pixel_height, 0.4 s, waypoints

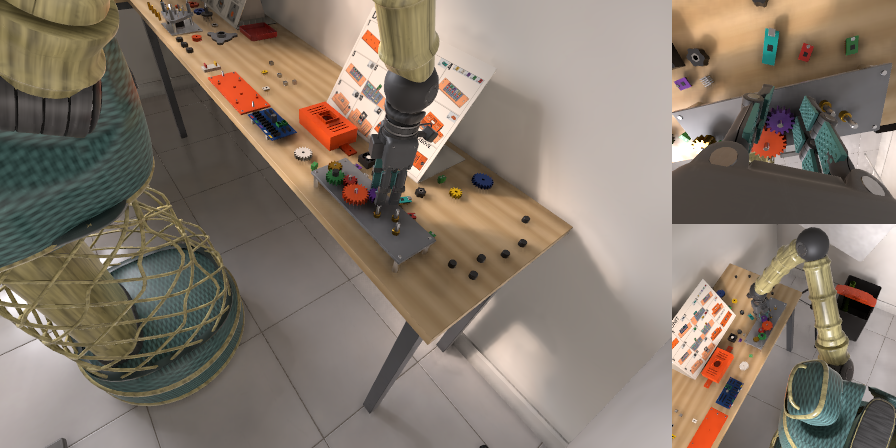R 141 486 527, 0 100 -1, 11 -1 -99, 37. Base. Camera 568, 5 75 66, 100 -7 0

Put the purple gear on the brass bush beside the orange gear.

R384190078500500500463 B500500500
